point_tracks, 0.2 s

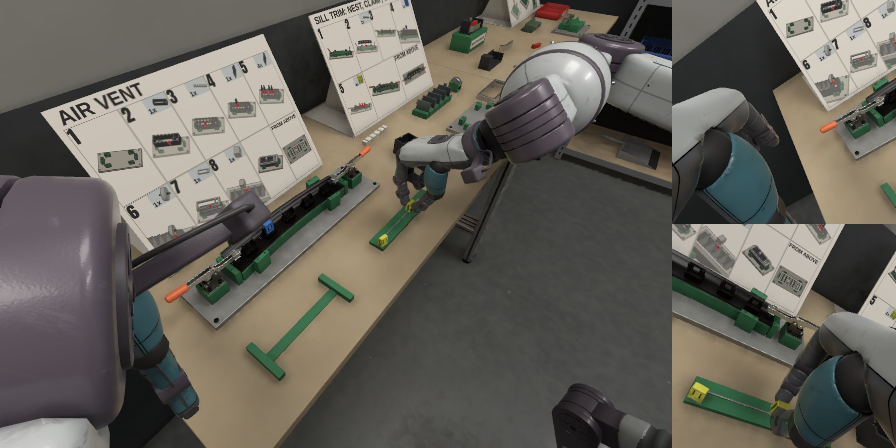R 145 -44 650, -5 66 75, -65 -59 47, 0, tips 21 44 152, 24 70 154, 9 54 88. L -186 116 318, 0 70 72, 78 45 -44, 83, tips 21 14 152, 22 -126 154, 9 -54 93. Camera 493, 0 -70 -72
0: (426.7, 148.4, 0.560)
1: (414.6, 202.8, 0.645)
2: (406.8, 196.9, 0.655)
3: (0.021, 0.044, 0.152)
4: (0.024, 0.070, 0.154)
5: (0.009, 0.054, 0.088)
10: (63.7, 270.2, 0.232)
11: (168.2, 382.4, 0.296)
12: (110.6, 315.1, 0.341)
13: (0.021, 0.014, 0.152)
14: (0.022, -0.126, 0.154)
15: (0.009, -0.054, 0.093)

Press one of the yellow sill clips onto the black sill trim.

0: (426.4, 148.7, 0.561)
1: (414.5, 203.0, 0.646)
2: (406.6, 197.2, 0.656)
3: (0.023, 0.057, 0.149)
4: (0.026, 0.058, 0.150)
5: (0.009, 0.054, 0.084)
10: (64.2, 270.2, 0.233)
11: (168.4, 382.3, 0.296)
12: (110.8, 315.1, 0.342)
13: (0.021, 0.013, 0.152)
14: (0.021, -0.129, 0.153)
